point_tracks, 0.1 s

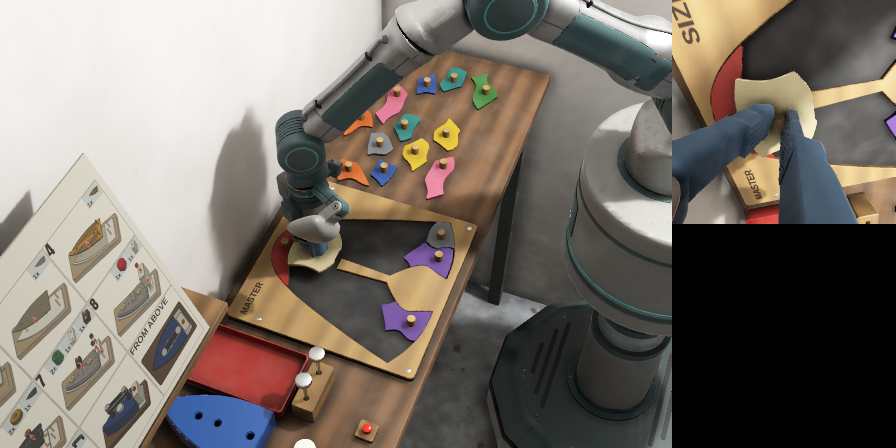R -33 38 1621, 8 65 75, 61 56 -56, 13. Camera 1336, -5 -63 -78
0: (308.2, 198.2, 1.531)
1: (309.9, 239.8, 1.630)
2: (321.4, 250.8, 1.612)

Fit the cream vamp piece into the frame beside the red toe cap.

0: (308.6, 201.8, 1.539)
1: (310.8, 243.8, 1.638)
2: (320.8, 253.4, 1.622)
